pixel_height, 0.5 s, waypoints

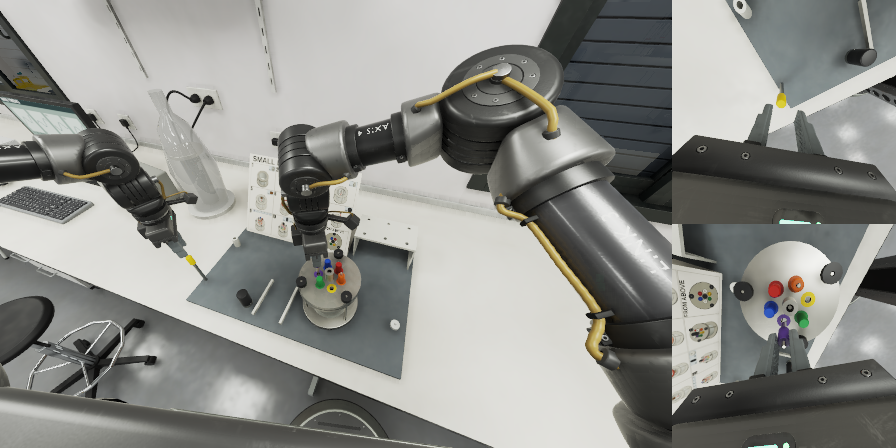R -48 456 324, 1 100 0, 19 0 -98, 16. L -431 496 387, 1 100 0, 49 -1 -87, 32. Base. Camera 682, 0 72 70, 100 0 0

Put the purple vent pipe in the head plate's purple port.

R316257226500500500485 L180247184500499501500 B500500500
